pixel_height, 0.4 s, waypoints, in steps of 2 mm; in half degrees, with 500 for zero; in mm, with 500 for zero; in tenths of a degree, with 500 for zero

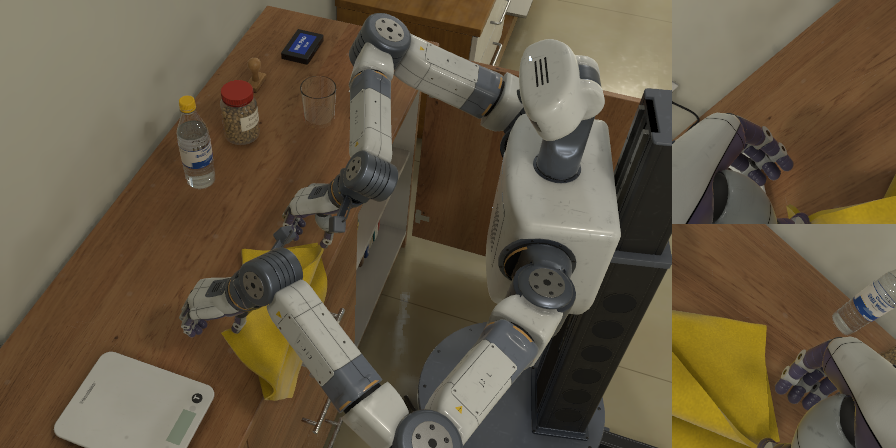R -52 1122 955, -3 100 1, -92 -3 38, 41, tips 15 19 124, 21 75 125, 4 74 125, -13 75 122, -28 76 109. L -197 1092 745, -3 100 1, 94 4 -33, 39, tips 15 -20 124, 21 -74 125, 4 -74 126, -12 -75 122, -28 -77 109. Base. Camera 1987, 0 75 66, 100 0 0

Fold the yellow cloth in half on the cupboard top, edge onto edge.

R313256411500494501499t500499500i500501500m500500500r500500500l500500500 L219321447500500500501t499501500i500499500m500500500r500500500l500500500 B500500500
